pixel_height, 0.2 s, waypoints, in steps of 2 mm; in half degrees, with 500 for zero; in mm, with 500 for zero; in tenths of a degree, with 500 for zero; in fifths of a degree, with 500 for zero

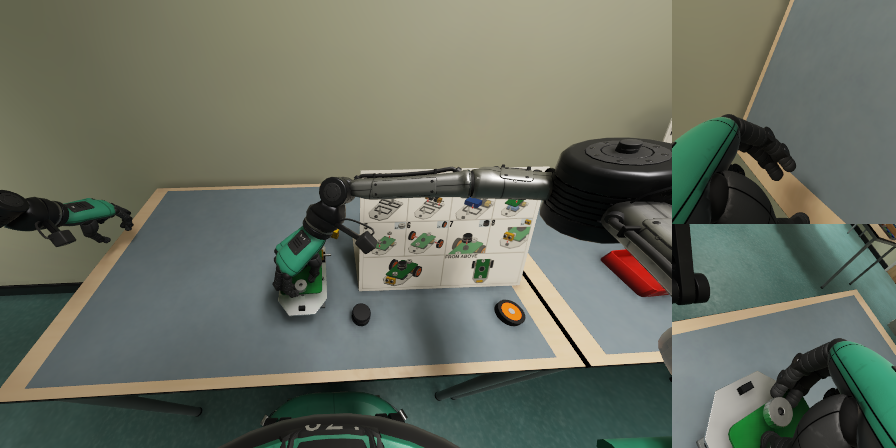R -71 442 235, 0 100 0, -82 0 -58, 29, tips 15 26 124, 24 69 126, 6 69 125, -10 41 65, -21 40 59. L -608 471 404, -27 96 12, -41 0 -91, 37, tips 15 -21 124, 23 -72 125, 7 -72 125, -10 -40 66, -22 -39 59. Base. Head -2 42. Camera 1341, 0 73 68, 100 0 0

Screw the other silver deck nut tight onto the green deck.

R301282450500441500499t500500500i500498499m500499500r500500500l499500500 L115231435500500500501t500501499i500500500m500500500r500500500l500500500 B500500500
